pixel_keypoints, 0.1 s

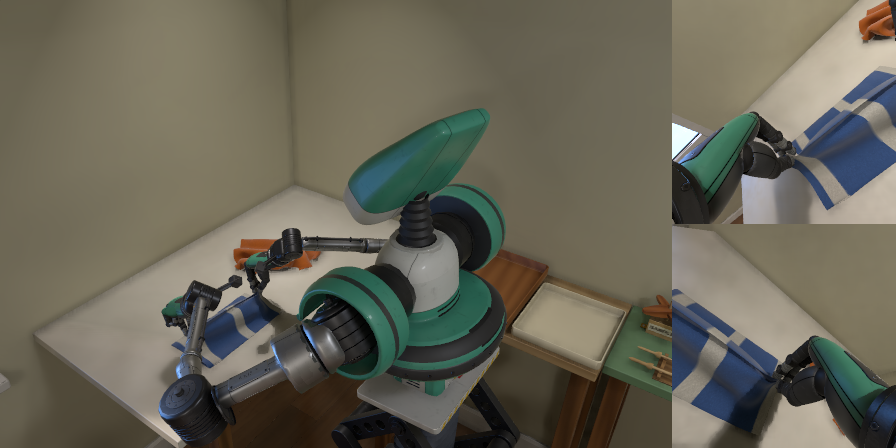R -219 179 1653, -7 83 56, -81 -37 45, 0, tips 13 39 123, 24 49 125, 6 43 123, -10 43 56, -22 42 51. L -368 265 1479, -7 82 57, 70 45 -55, 0, tips 15 -37 125, 25 -48 125, 7 -48 126, -10 -43 56, -22 -42 51. Base. Camera 1072, 0 -86 -51

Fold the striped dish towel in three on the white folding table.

R419545506422598505416594505t504513495i497490496m500497498r500500500l500500500 L348606506353663506349656506t502479492i496509496m498509494r500500500l500500500 B500500500
